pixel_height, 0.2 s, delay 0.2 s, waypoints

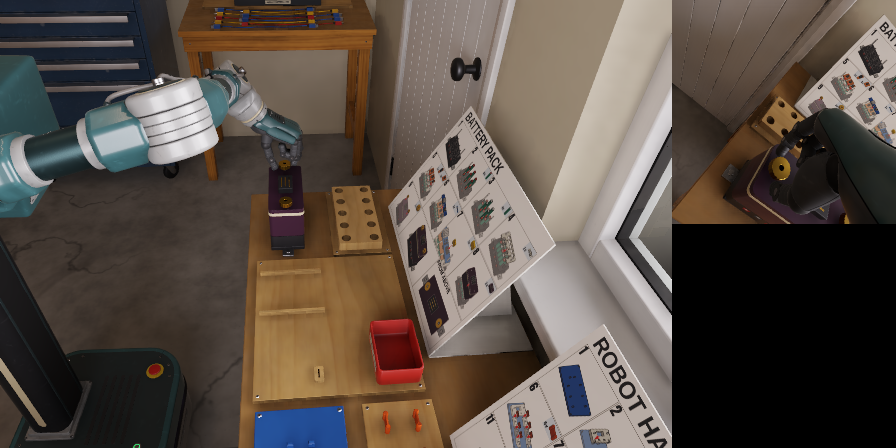R -99 636 941, 0 100 0, 98 0 20, 16, tips 10 26 125, 20 69 126, 7 45 70, -10 42 62, -22 41 56. Camera 758, 2 65 76, 100 -2 0

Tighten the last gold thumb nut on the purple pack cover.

R283161122500500500484t495514499i507485498m500500499r500500500l500500499
